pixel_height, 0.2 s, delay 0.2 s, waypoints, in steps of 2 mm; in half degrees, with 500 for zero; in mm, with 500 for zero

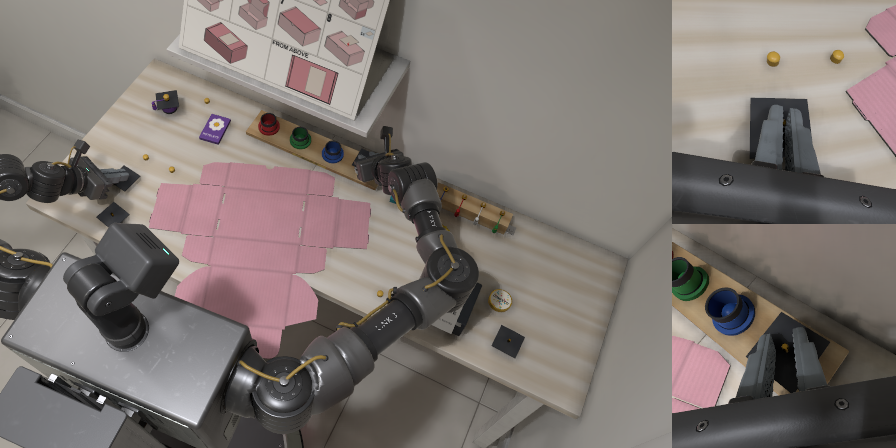R 112 1289 913, -25 67 70, 94 0 34, 19. L -508 1331 879, 56 64 53, 69 0 -72, 5. Camera 2138, 2 87 49, 100 -3 0

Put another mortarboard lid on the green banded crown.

R371159434500501500500 L117167418500501501498
